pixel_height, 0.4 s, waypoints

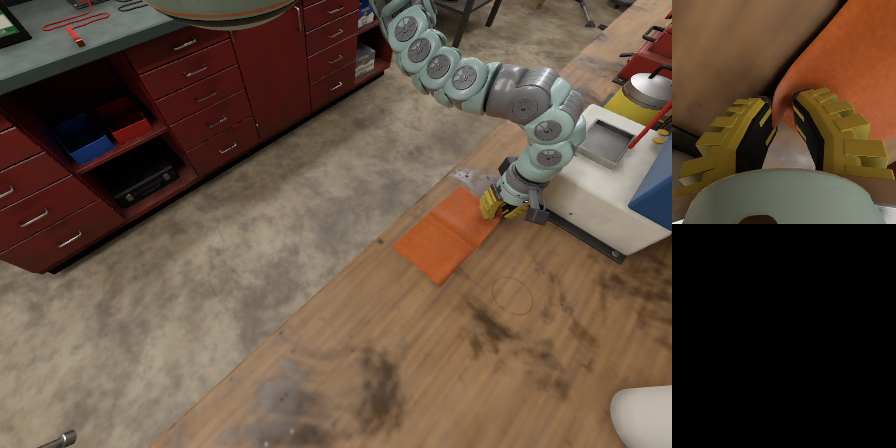R 348 503 344, -1 100 0, -100 -1 -5, 15. Camera 522, 0 85 52, 100 0 0

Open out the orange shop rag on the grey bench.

R497209020500500500501
